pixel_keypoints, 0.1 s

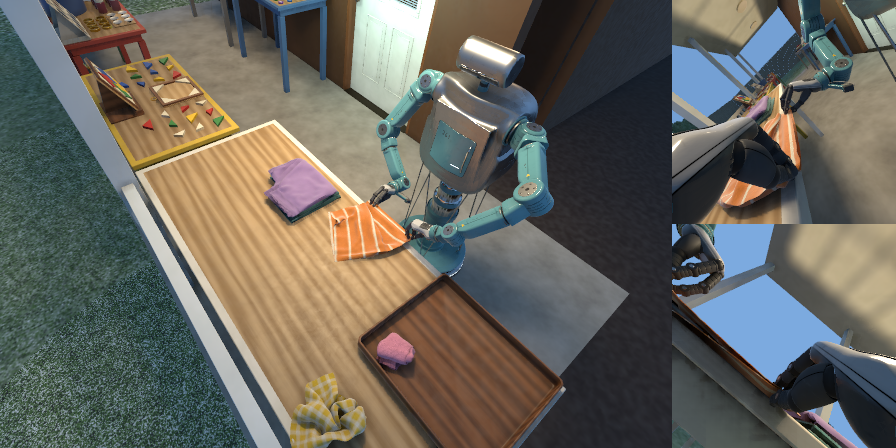R 174 -91 1590, -69 71 -15, -23 -41 -89, 0, tips 15 39 126, 22 53 126, 4 54 126. L 317 51 1448, -22 48 85, 69 69 -21, 0, tips 12 -43 124, 20 -42 122, 4 -54 127. Base. Camera 1970, 4 -64 -77

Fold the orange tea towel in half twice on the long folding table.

R553441501t500507497i499494498m500498499 L587496500577519500573514500t506471486i499512494m501514493 B500500500
